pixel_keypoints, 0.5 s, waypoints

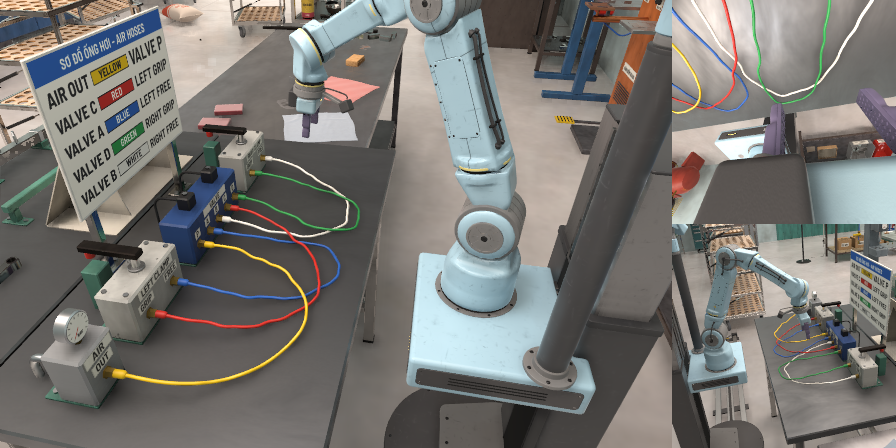R -68 -214 1115, -10 80 59, 21 -56 80, 72. Base. Camera 692, 0 -82 -58

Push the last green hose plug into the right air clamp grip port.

done
